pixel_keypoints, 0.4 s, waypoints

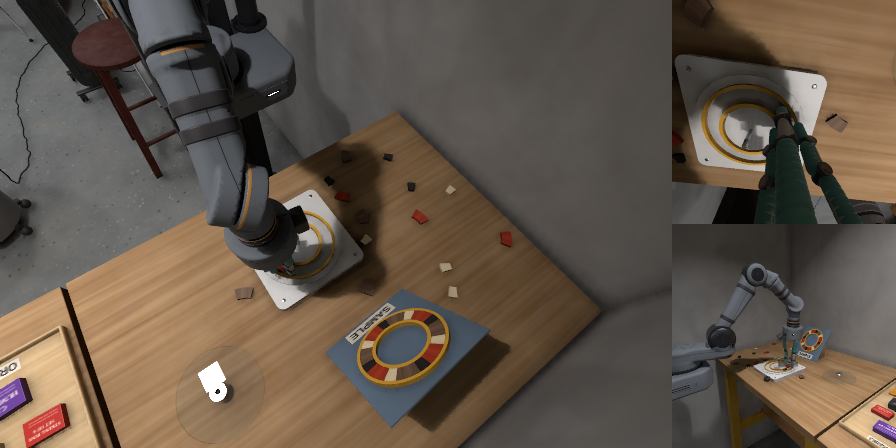R -107 80 670, 3 38 92, -9 92 -38, 26. Base. Camera 681, 2 -46 -89

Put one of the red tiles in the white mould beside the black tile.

R433532510448546507444575510 B500500500
